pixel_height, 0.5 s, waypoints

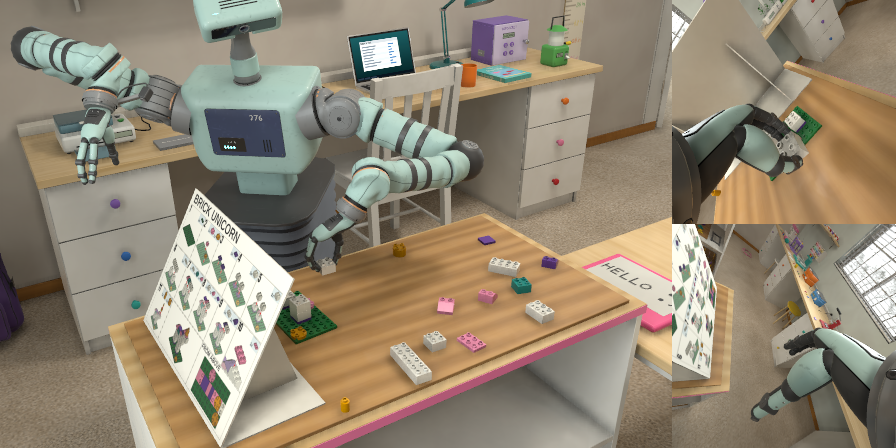R -467 465 1198, -1 100 -3, -20 -3 -98, 81, tips 13 -10 103, 18 89 104, 3 89 105. L -49 702 1221, -3 100 1, 90 3 43, 28, tips 13 -20 104, 20 -60 105, 5 -61 105. Base. Camera 797, -2 45 89, 100 4 0

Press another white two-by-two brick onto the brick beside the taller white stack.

R102168332500500500500t500500500 L283274084499486502486t501494499i500503499m500502499 B500500500
